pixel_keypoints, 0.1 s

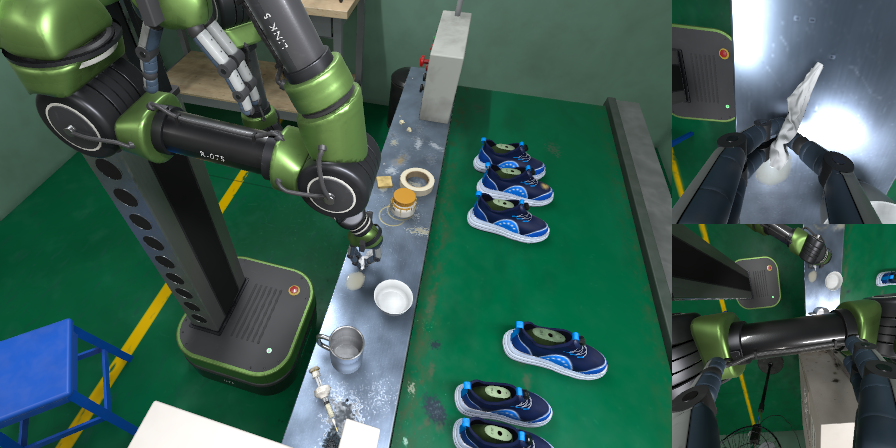R -182 -176 518, 1 64 77, 96 21 -19, 126, tips 0 -75 146, 12 74 147, -12 74 147. L 78 106 1102, 1 64 77, 96 21 -19, 0, tips 0 5 146, 12 -5 147, -12 -5 147. Camera 1680, -1 -64 -77

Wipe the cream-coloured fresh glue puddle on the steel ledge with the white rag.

R332153499 L524525490526565491519562491t500475485i500520489m500520489
